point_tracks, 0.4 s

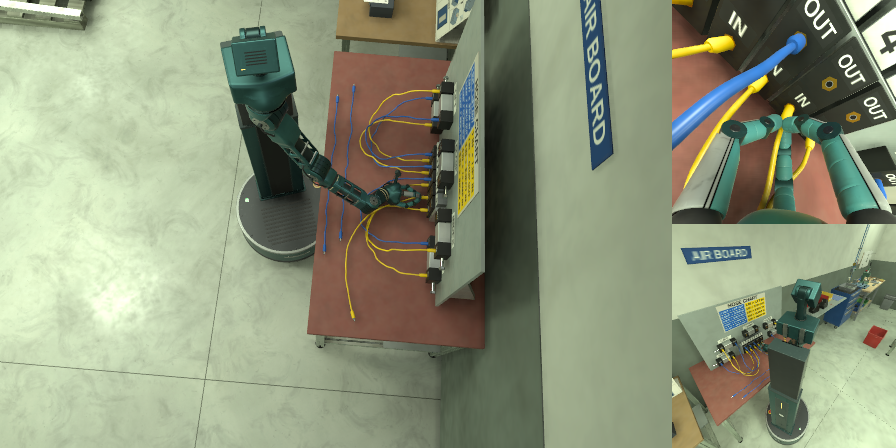R 341 -112 2225, 94 11 33, 10 83 -55, 2, tips 0 -11 152, 5 3 150, -9 5 152. Base. Camera 2122, 3 -30 -95
0: (390.8, 192.6, 2.185)
1: (416.3, 194.1, 2.231)
2: (417.3, 198.3, 2.218)
3: (0.000, -0.011, 0.152)
4: (0.005, 0.003, 0.150)
5: (-0.009, 0.005, 0.152)
base: (0.000, 0.000, 0.000)

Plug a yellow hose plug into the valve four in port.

0: (389.5, 192.3, 2.181)
1: (415.0, 193.1, 2.229)
2: (416.3, 199.0, 2.212)
3: (0.000, -0.015, 0.152)
4: (0.013, 0.008, 0.152)
5: (-0.013, 0.007, 0.152)
